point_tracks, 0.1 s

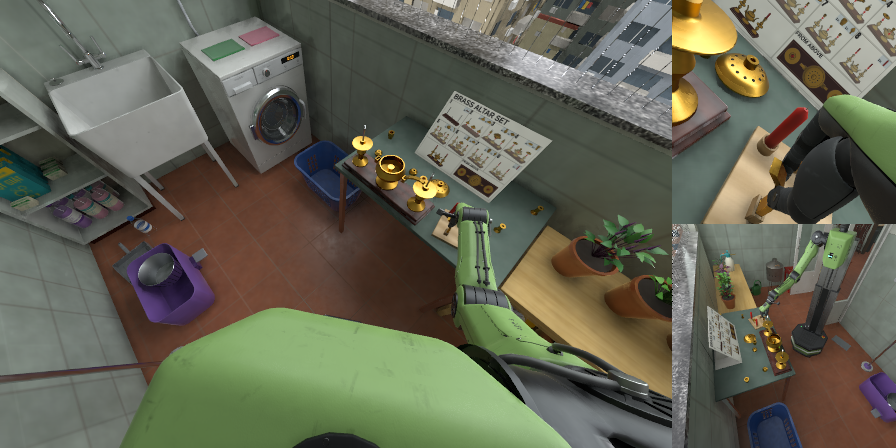R 442 -4 856, 3 48 88, 56 -73 38, 1, tips 15 36 124, 16 60 125, 7 44 66, -10 41 58. Base. Camera 886, 0 -48 -88
0: (465.7, 204.6, 0.751)
1: (449.6, 223.9, 0.852)
2: (451.6, 219.9, 0.860)
3: (0.015, 0.036, 0.124)
4: (0.016, 0.060, 0.125)
5: (0.007, 0.044, 0.066)
6: (-0.010, 0.041, 0.058)
base: (0.000, 0.000, 0.000)

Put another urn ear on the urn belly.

0: (468.2, 201.6, 0.735)
1: (451.9, 221.6, 0.837)
2: (453.8, 217.7, 0.844)
3: (0.020, 0.075, 0.102)
4: (0.025, 0.020, 0.100)
5: (0.007, 0.044, 0.063)
6: (-0.010, 0.042, 0.056)
